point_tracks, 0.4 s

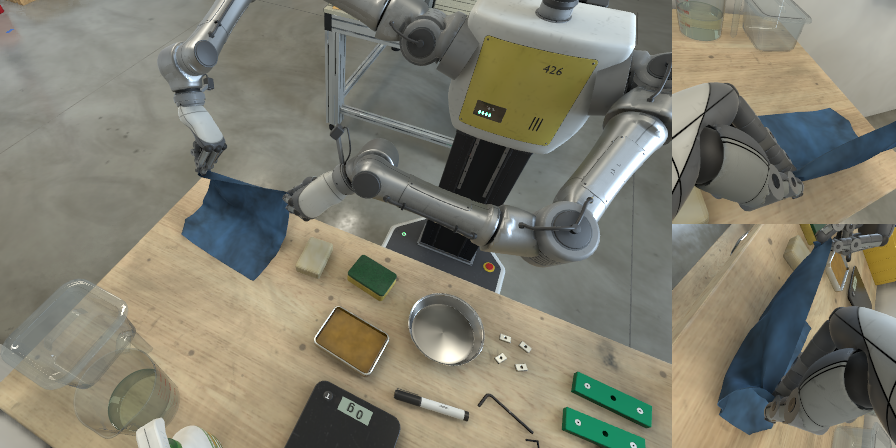R -320 -131 892, -40 74 54, 77 59 -23, 0, tips 17 43 136, 18 54 135, 7 48 68, -11 47 60. L -104 -62 839, -51 -5 86, 63 -71 33, 0, tips 17 -43 135, 18 -57 136, 7 -49 67, -11 -47 60. Camera 759, 1 -60 -80
0: (212.4, 123.9, 0.828)
1: (198.3, 165.9, 0.895)
2: (204.1, 170.6, 0.890)
3: (0.017, 0.043, 0.136)
4: (0.018, 0.054, 0.135)
5: (0.007, 0.048, 0.068)
6: (-0.011, 0.047, 0.060)
10: (313.3, 194.6, 0.736)
11: (291.7, 192.2, 0.842)
12: (285.7, 198.2, 0.836)
13: (0.017, -0.043, 0.135)
14: (0.018, -0.057, 0.136)
15: (0.007, -0.049, 0.067)
16: (-0.011, -0.047, 0.060)

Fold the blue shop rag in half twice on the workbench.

0: (208.6, 127.8, 0.829)
1: (195.5, 170.1, 0.895)
2: (201.1, 174.7, 0.890)
3: (0.022, 0.081, 0.117)
4: (0.025, 0.020, 0.116)
6: (-0.011, 0.046, 0.061)
10: (303.9, 211.2, 0.721)
11: (281.2, 207.5, 0.825)
12: (275.3, 214.0, 0.818)
13: (0.022, -0.081, 0.116)
14: (0.025, -0.021, 0.116)
15: (0.007, -0.048, 0.068)
